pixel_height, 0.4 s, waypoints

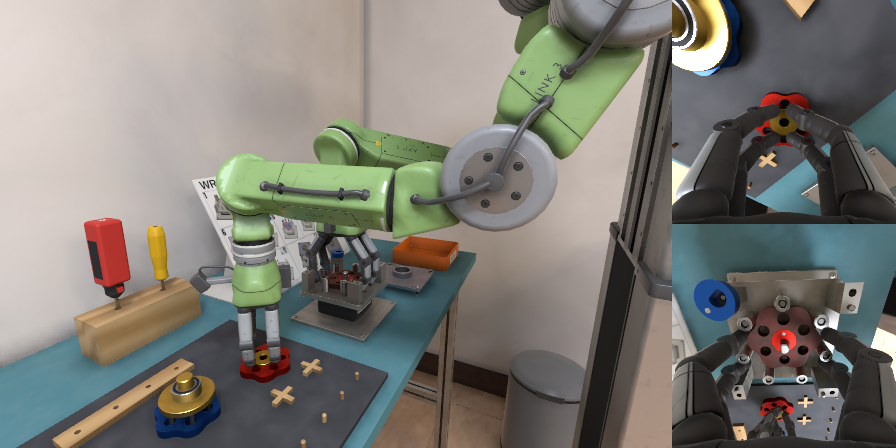R 8 277 649, 0 100 -1, 86 -1 -51, 81, tips 19 -48 147, 18 50 147, -18 50 147, -18 -50 147. L -119 324 482, 0 100 0, -17 0 99, 6, tips 19 9 146, 18 -12 147, -18 -12 147, -18 11 148. Base. Camera 350, 0 25 97, 100 2 0

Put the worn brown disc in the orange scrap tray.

R342277072500500500501t500497500i500498500m500492500r500508500 L262350026500500500494t499493497i500515494m500513494r500484493 B500500500
